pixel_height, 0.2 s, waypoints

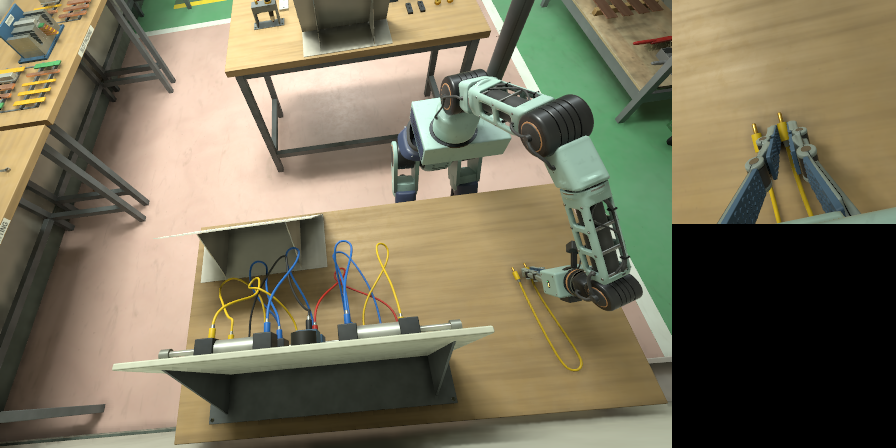R 466 943 290, -7 90 43, 99 0 17, 13. Base. Camera 967, -10 89 45, 99 11 0

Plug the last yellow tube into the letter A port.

R531271026500500500487
